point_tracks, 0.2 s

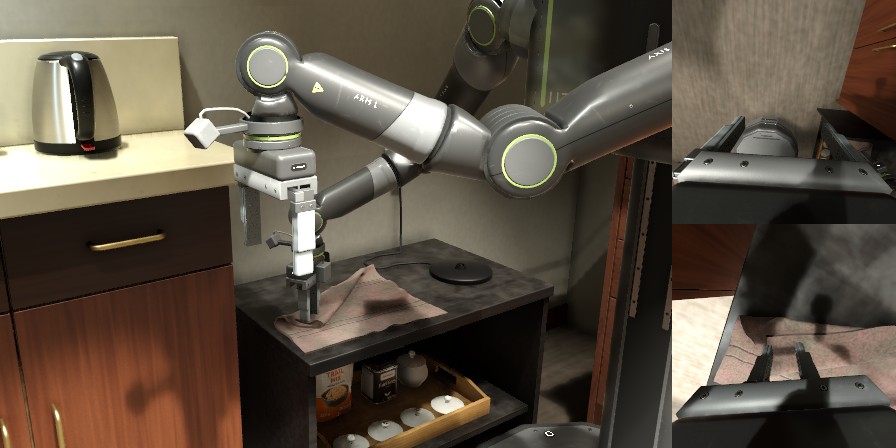R -56 186 1412, 1 96 29, 43 -27 86, 32. L -69 28 774, 1 95 30, -56 -24 79, 110. Camera 1083, 0 -95 -30
0: (307.4, 257.3, 1.377)
1: (302.8, 315.5, 1.389)
2: (314.1, 306.0, 1.434)
10: (271.6, 145.1, 0.738)
11: (249.8, 233.2, 0.825)
12: (304.4, 263.9, 0.722)

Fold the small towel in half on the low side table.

0: (307.2, 258.5, 1.377)
1: (302.6, 316.6, 1.389)
2: (313.9, 307.1, 1.434)
10: (271.8, 145.2, 0.738)
11: (249.8, 233.2, 0.825)
12: (304.4, 264.0, 0.722)
